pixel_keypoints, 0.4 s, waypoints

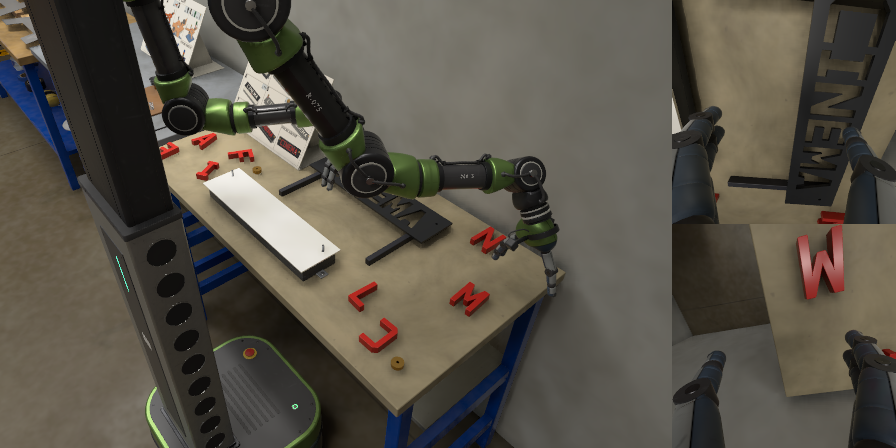R 428 106 1212, 0 77 64, -59 -52 62, 126, tips 0 -75 146, 12 74 147, -12 74 147. L 33 -139 1490, -1 76 64, 77 -40 49, 126, tips 0 75 145, 12 -74 146, -12 -74 146. Base. Camera 961, 0 -77 -64

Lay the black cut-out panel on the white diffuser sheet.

R699508500t500500500i500500500m500500500 L540380539556420536520447538t500500500i500500500m500501500 B500500500
